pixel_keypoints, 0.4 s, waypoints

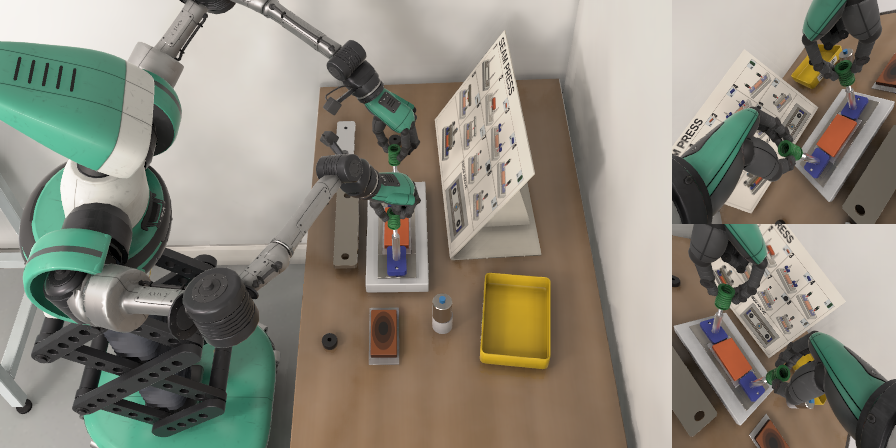R 113 -21 1581, 9 62 78, 92 -35 17, 17, tips 15 29 124, 24 61 126, 6 61 125, -10 42 56, -22 41 51. L 123 -152 1683, 9 62 78, -88 -32 35, 17, tips 14 -29 124, 24 -62 126, 6 -60 125, -10 -42 56, -22 -42 51. Base. Camera 2227, -9 -62 -78

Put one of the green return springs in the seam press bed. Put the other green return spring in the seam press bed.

R556444519553505519563498517t502519494i498489497m500491496r500500500l500500500 L557346521554404518564409521t502488497i498509497m500503499r499499500l500500500 B500500500
